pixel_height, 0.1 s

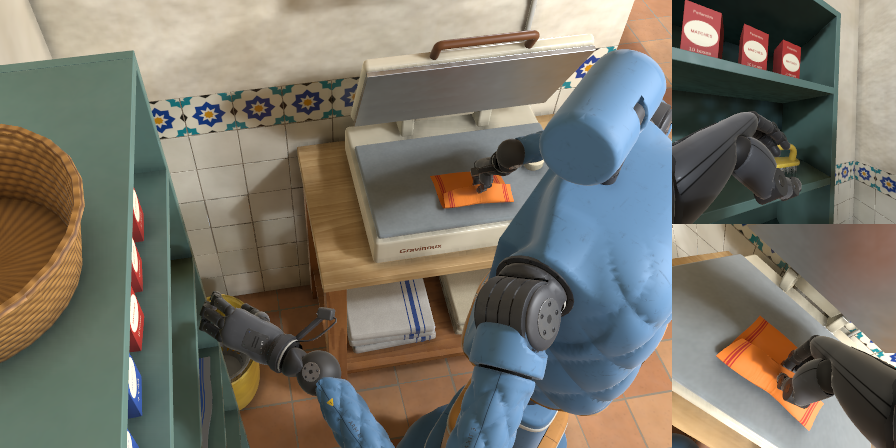R 377 1380 1238, 3 98 -17, -18 17 97, 0, tips 23 56 116, 26 70 127, 6 67 125, -15 76 121. L -202 1033 660, -41 52 75, 83 55 7, 43, tips 17 -17 123, 26 -76 125, 6 -76 125, -15 -76 121. Camera 1431, -1 77 63, 100 1 0

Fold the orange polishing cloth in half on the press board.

R479183052485500497500t503513490i499489498r500500500 L230305398500500500499t500501500i500500500m500500500r500500500
